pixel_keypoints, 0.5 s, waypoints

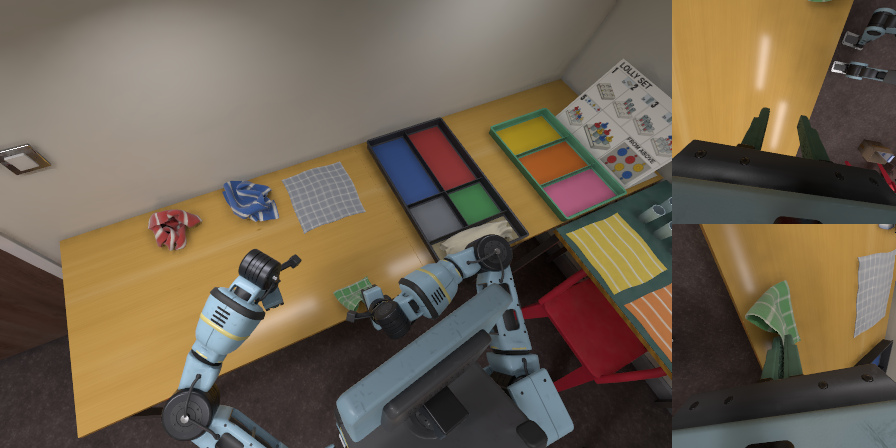R 89 227 1066, -25 -6 97, -31 -94 -14, 3. L -174 196 941, -4 47 88, 40 82 -41, 40. Base. Camera 1943, 4 -46 -89

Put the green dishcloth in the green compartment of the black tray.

R556525414542530424540523427 L429585500439621500432591500
